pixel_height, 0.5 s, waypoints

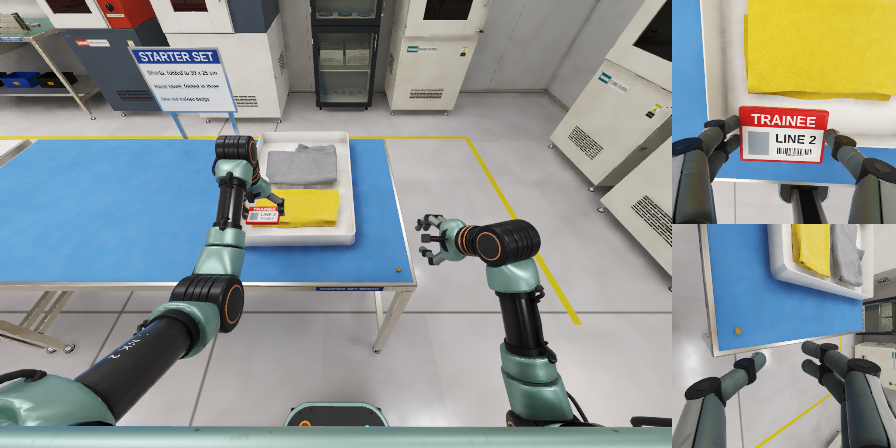R 225 520 384, -24 77 60, 1 -61 79, 38, tips 0 -28 146, 12 27 147, -12 27 147. L -216 556 508, 0 99 14, 100 0 1, 90, tips 0 53 146, 12 -54 147, -12 -55 147. Base. Head 0 50. Camera 682, 0 77 64, 100 0 0

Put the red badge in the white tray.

R423238162500500500501t500499500i500500500m500500500 L264221075497500500485t500478499i500518500m500516500 B500500500
